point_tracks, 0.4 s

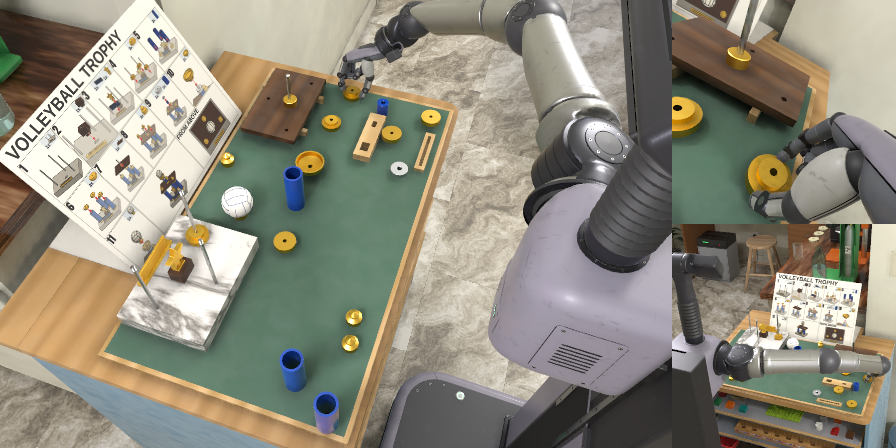R 35 -288 1216, -17 80 58, -89 -38 26, 20, tips 13 16 105, 12 60 106, 5 37 57, -8 34 51. Base. Camera 866, -1 -56 -83
0: (362.1, 34.1, 1.147)
1: (359.5, 92.2, 1.211)
2: (342.8, 86.4, 1.222)
3: (0.013, 0.016, 0.105)
4: (0.012, 0.060, 0.106)
5: (0.005, 0.037, 0.057)
6: (-0.008, 0.034, 0.051)
base: (0.000, 0.000, 0.000)

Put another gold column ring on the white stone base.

0: (362.1, 32.2, 1.144)
1: (356.4, 89.5, 1.210)
2: (345.9, 85.9, 1.216)
3: (0.014, 0.031, 0.102)
4: (0.014, 0.045, 0.102)
5: (0.005, 0.038, 0.052)
6: (-0.008, 0.034, 0.048)
